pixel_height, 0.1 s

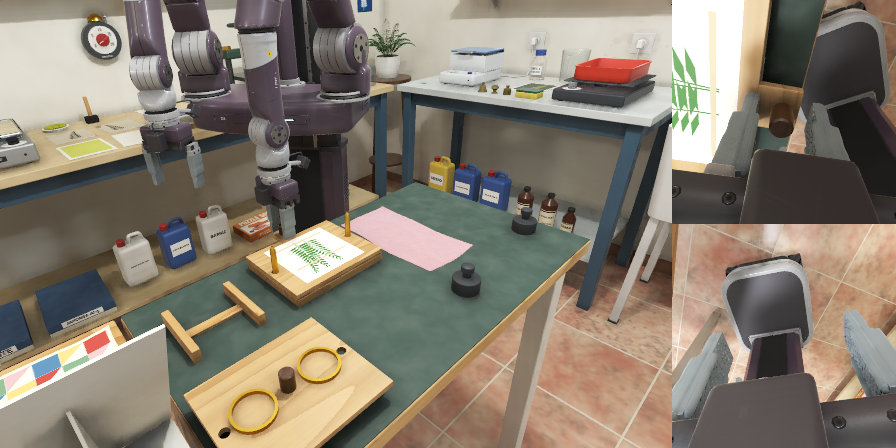R -367 330 850, 0 100 0, -96 0 29, 94. L -144 446 811, 1 100 0, -66 0 75, 40. Base. Camera 490, -3 48 88, 100 5 0

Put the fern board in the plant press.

R177178160 L281227048500500500506 B500500500
